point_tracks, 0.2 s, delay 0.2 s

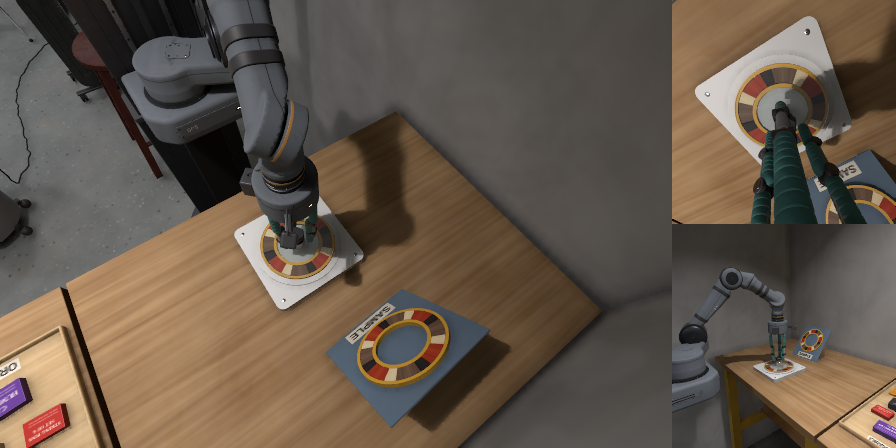R -80 20 678, -2 46 89, 67 -65 35, 41. Base. Camera 681, 2 -46 -89
0: (289.0, 202.0, 0.571)
1: (284.2, 242.9, 0.667)
2: (305.7, 222.8, 0.689)
base: (0.000, 0.000, 0.000)

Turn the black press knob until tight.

0: (288.9, 201.6, 0.571)
1: (296.5, 246.2, 0.664)
2: (293.7, 219.1, 0.692)
